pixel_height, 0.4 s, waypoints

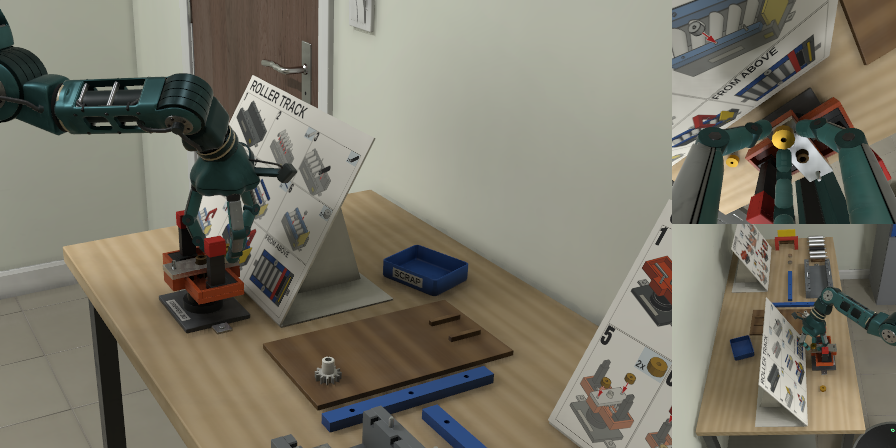R -154 552 1242, 0 100 0, -59 0 -81, 32, tips 0 -25 152, 21 12 152, -21 12 152. Base. Camera 646, 0 38 92, 100 -1 0

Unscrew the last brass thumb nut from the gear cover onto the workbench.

R226246094500500500490t500505500i495497500m504498500 B500500500
